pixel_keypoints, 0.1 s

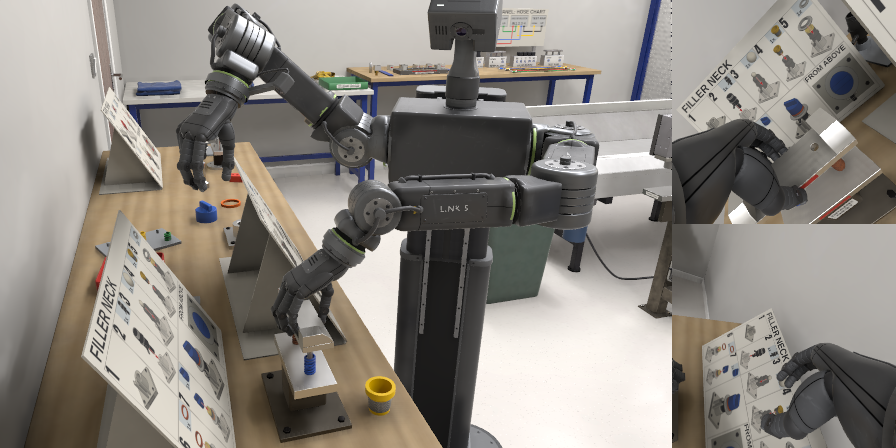R -178 -66 830, -1 93 38, -56 31 -77, 40, tips 13 13 105, 20 65 105, 5 65 105, -9 34 56, -18 33 50. L -46 143 858, -2 92 38, 96 -9 27, 39, tips 14 -14 105, 18 -66 105, 3 -66 105, -11 -66 102, -23 -61 91. Base. Camera 618, 1 -92 -39

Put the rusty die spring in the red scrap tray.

R389344514409457515378475512t500500500i500500500m500500500r500499500l500500500 L484531456497641456468647460t500471492i500518497m500510498r500505500l500500500 B500500500
